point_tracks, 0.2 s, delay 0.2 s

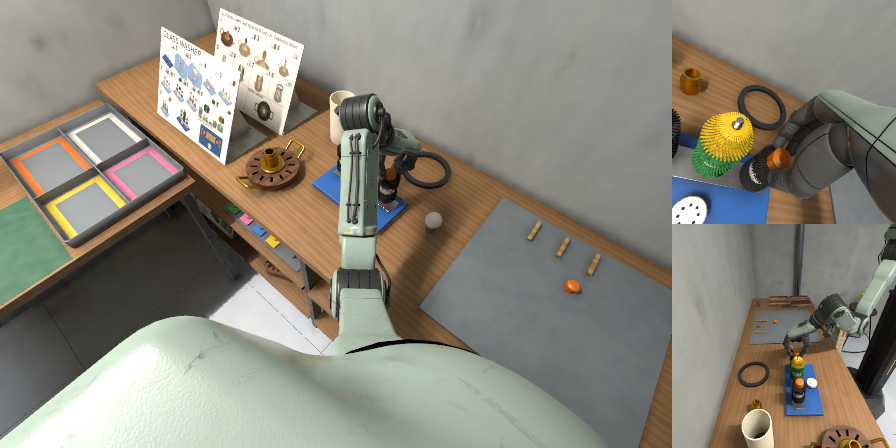R 145 -143 839, 0 57 82, 87 -41 29, 28, tips 19 32 149, 31 80 150, 8 80 150, -13 48 74. Base. Camera 767, 0 -57 -82
0: (396.9, 133.1, 0.741)
1: (382.1, 172.7, 0.832)
2: (396.9, 166.1, 0.846)
3: (0.019, 0.032, 0.149)
4: (0.031, 0.080, 0.150)
5: (0.008, 0.080, 0.150)
6: (-0.013, 0.048, 0.074)
base: (0.000, 0.000, 0.000)

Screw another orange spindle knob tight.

0: (397.6, 133.2, 0.740)
1: (387.7, 176.7, 0.824)
2: (392.7, 162.2, 0.854)
3: (0.018, 0.029, 0.149)
4: (0.031, 0.083, 0.150)
5: (0.008, 0.084, 0.150)
6: (-0.013, 0.048, 0.077)
